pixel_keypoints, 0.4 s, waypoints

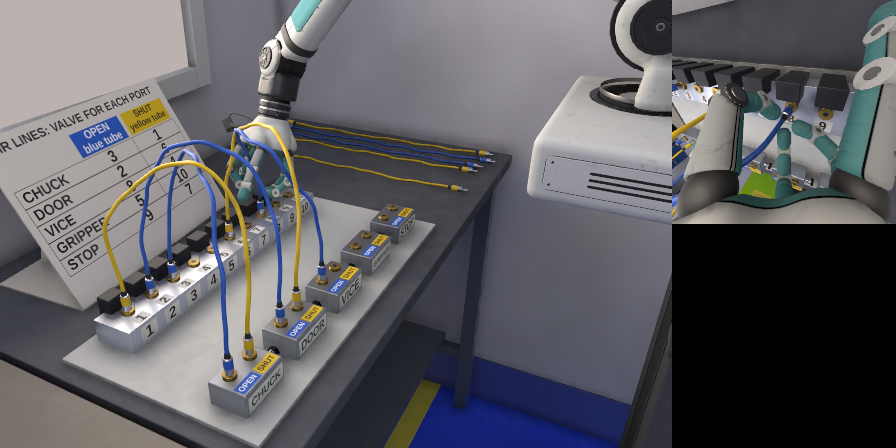R -147 -55 1146, -20 96 18, 97 16 20, 21, tips 0 -19 133, 109 -35 133, 10 14 133, -11 15 133, -109 -35 132. Base. Camera 1442, -1 -88 -47

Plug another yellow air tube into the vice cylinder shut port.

R434361499411450498435456499t500501499i504499497m500501500r500500500l497499497 B500500500
